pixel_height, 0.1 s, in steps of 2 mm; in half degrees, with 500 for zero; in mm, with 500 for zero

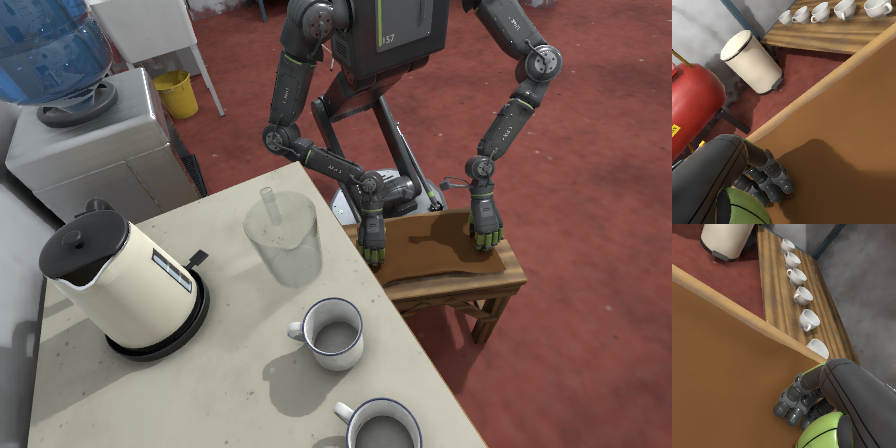R 27 879 617, 1 100 0, -8 0 -100, 30, tips 15 24 124, 21 69 125, 4 69 125, -12 70 121, -27 72 109. L 320 879 642, 0 100 -1, -11 1 99, 30, tips 15 -24 124, 21 -69 125, 4 -69 125, -12 -70 121, -28 -72 109. Camera 1375, -9 76 65, 99 12 0

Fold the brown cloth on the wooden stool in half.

R378252250500500500501t500500500i500501500m500501500r500500500l499500500 L475239250500500500499t500499500i500499500m500499500l500500500
